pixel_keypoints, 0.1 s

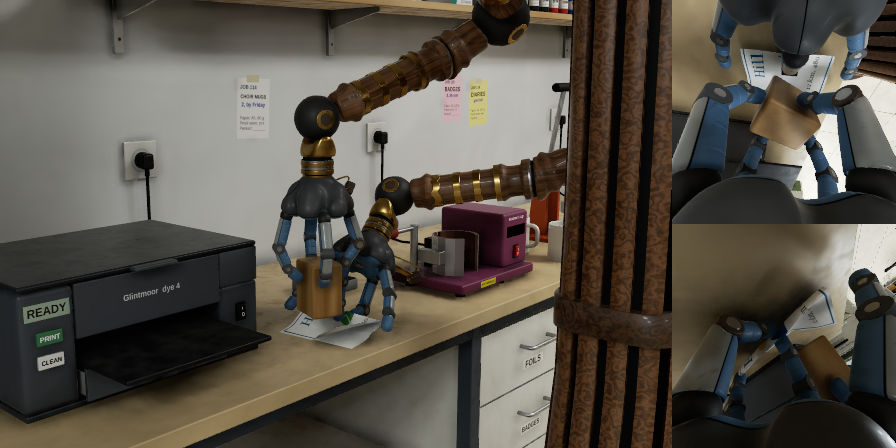R 2 171 1581, -42 81 -41, -44 -58 -69, 0, tips 0 -27 177, 116 0 177, 0 -8 174, -115 0 177. L -33 89 1523, 0 98 18, 98 -4 21, 56, tips 0 39 178, 47 0 178, 0 -37 178, -49 0 178. Camera 494, -1 -98 -18

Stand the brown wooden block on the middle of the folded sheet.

R525554500t500506497i500500500m500497497r500500500 L482481503498575502466577504t500483493i474500490m499526487r526500490
